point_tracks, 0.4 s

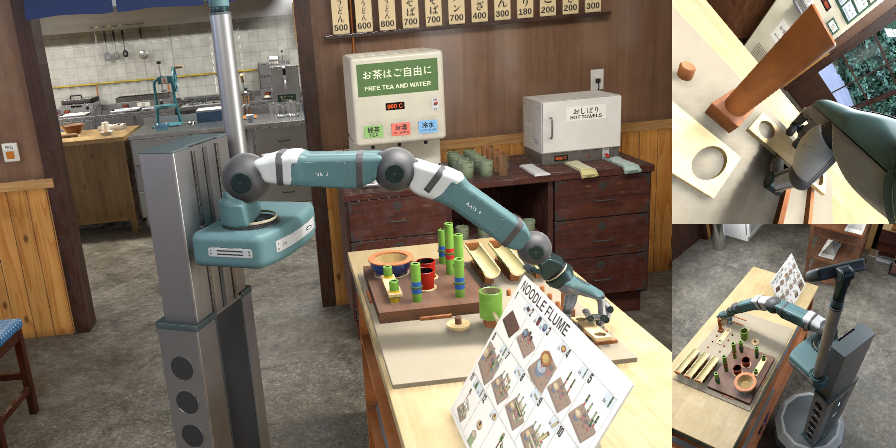R 579 242 1647, 11 98 13, 99 -12 2, 26, tips 16 18 106, 16 75 108, 6 44 74. Base. Camera 736, -8 -96 -27
0: (583.1, 277.3, 1.631)
1: (576.7, 329.3, 1.646)
2: (596.5, 326.9, 1.647)
3: (0.016, 0.018, 0.106)
4: (0.016, 0.075, 0.108)
5: (0.006, 0.044, 0.074)
base: (0.000, 0.000, 0.000)

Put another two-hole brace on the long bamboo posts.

0: (583.1, 277.4, 1.632)
1: (578.3, 329.2, 1.647)
2: (595.0, 327.2, 1.648)
3: (0.016, 0.023, 0.106)
4: (0.016, 0.070, 0.108)
